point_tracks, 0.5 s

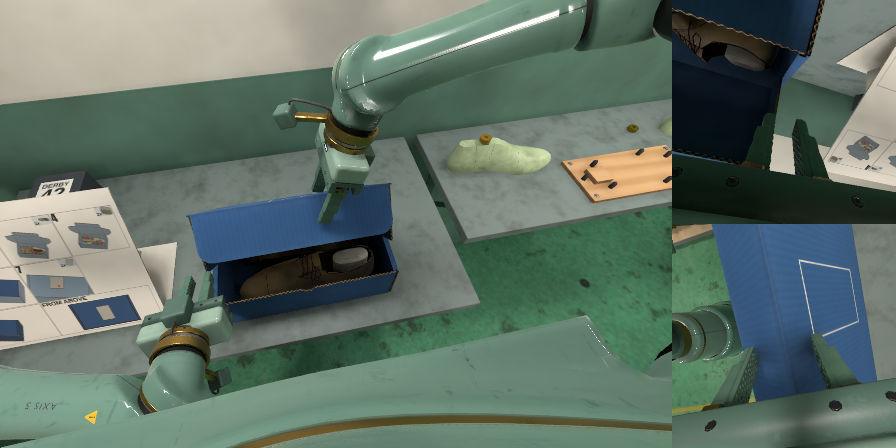R -22 -39 504, -30 62 73, -20 -79 58, 58. L -229 98 514, -21 -51 84, -96 25 -10, 20. Base. Head -12 57. Camera 671, 0 -54 -84
0: (344.7, 139.7, 0.416)
1: (325.6, 217.9, 0.481)
2: (317.4, 182.5, 0.526)
10: (183.9, 341.0, 0.414)
11: (185.9, 284.8, 0.512)
12: (210.1, 278.4, 0.516)
base: (0.000, 0.000, 0.000)
head: (-0.202, 1.000)

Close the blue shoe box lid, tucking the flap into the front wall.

0: (344.5, 140.2, 0.416)
1: (325.5, 218.3, 0.481)
2: (317.3, 183.0, 0.526)
10: (142.7, 353.2, 0.403)
11: (152.7, 293.3, 0.501)
12: (177.7, 286.8, 0.505)
head: (-0.205, 0.998)
